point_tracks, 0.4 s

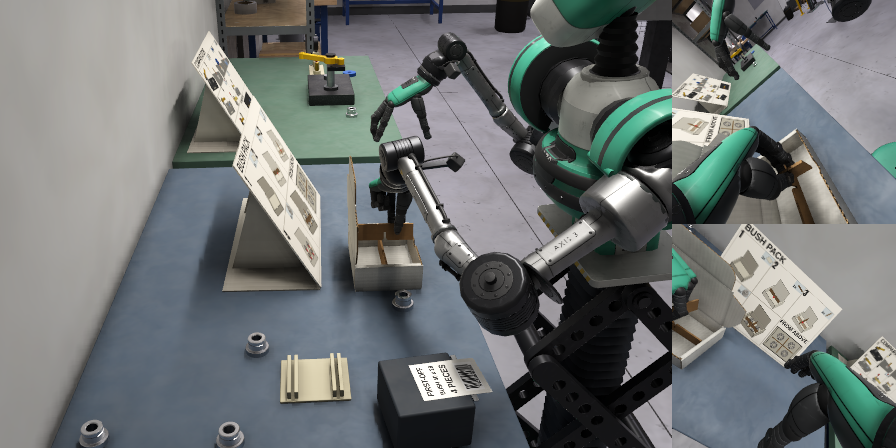R 152 -203 1524, 1 89 47, -100 4 -5, 96, tips 15 -12 123, 21 106 124, 4 106 125, -13 107 122, -28 104 102. L 123 3 1329, 0 89 46, 6 46 -89, 0, tips 15 -40 124, 25 -53 126, 6 -54 125, -10 -42 56, -22 -42 51. Base. Camera 717, -1 -89 -47
0: (403.3, 82.8, 1.468)
1: (426.2, 133.5, 1.527)
2: (376.0, 135.0, 1.521)
3: (0.015, -0.012, 0.123)
4: (0.021, 0.106, 0.124)
5: (0.004, 0.106, 0.125)
6: (-0.013, 0.107, 0.122)
7: (-0.028, 0.104, 0.102)
10: (398.8, 169.0, 1.274)
11: (397.1, 226.8, 1.320)
12: (395.7, 222.2, 1.338)
13: (0.015, -0.040, 0.124)
14: (0.025, -0.053, 0.126)
15: (0.006, -0.054, 0.125)
16: (-0.010, -0.042, 0.056)
17: (-0.022, -0.042, 0.051)
base: (0.000, 0.000, 0.000)

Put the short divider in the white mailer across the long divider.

0: (403.3, 82.8, 1.468)
1: (426.2, 133.6, 1.527)
2: (376.0, 135.1, 1.520)
10: (397.8, 171.9, 1.275)
11: (396.1, 229.2, 1.323)
12: (394.6, 224.5, 1.340)
13: (0.016, -0.054, 0.119)
14: (0.021, -0.044, 0.123)
15: (0.005, -0.048, 0.122)
16: (-0.011, -0.042, 0.056)
17: (-0.021, -0.041, 0.051)
